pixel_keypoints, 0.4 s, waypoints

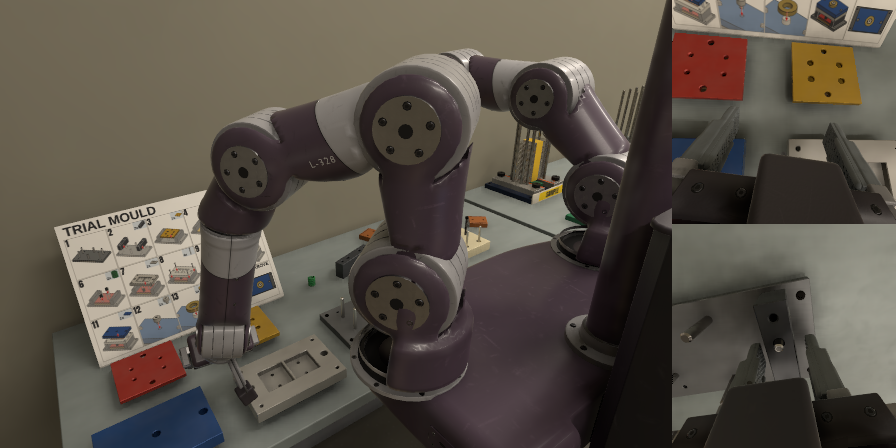R 158 147 1035, 5 90 44, 84 -27 46, 46. L -211 228 801, -26 36 89, 91 -22 35, 94. Base. Camera 644, -5 -90 -44

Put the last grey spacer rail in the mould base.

R565484476552560480576549475 L385675500 B500500500
